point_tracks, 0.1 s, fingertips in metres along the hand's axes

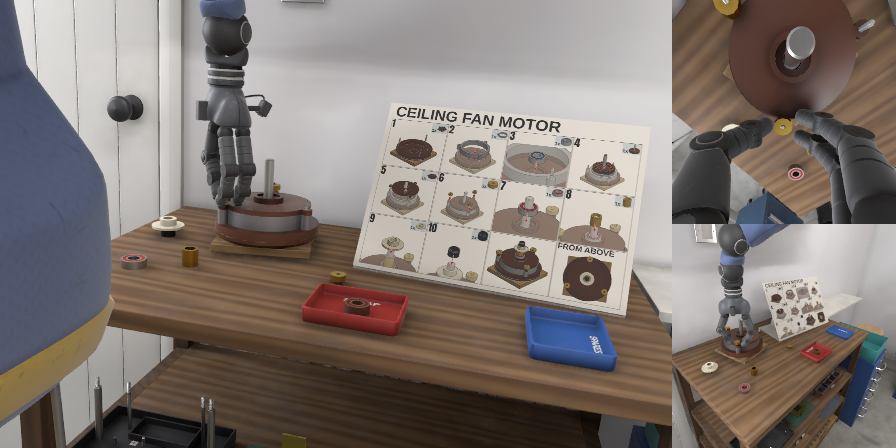R -193 -57 1104, -6 96 26, 54 25 -80, 28, tips 0 -26 176, 15 24 178, -15 24 178. Base. Camera 350, 7 -96 -26
0: (224.3, 119.8, 1.073)
1: (217.5, 187.0, 1.123)
2: (228.6, 192.9, 1.085)
3 thumb: (0.000, -0.026, 0.176)
4 index: (0.015, 0.024, 0.178)
5 middle: (-0.015, 0.024, 0.178)
base: (0.000, 0.000, 0.000)

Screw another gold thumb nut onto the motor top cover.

0: (224.2, 119.3, 1.073)
1: (212.4, 187.1, 1.116)
2: (233.5, 191.7, 1.092)
4 index: (0.015, 0.025, 0.178)
5 middle: (-0.015, 0.025, 0.178)
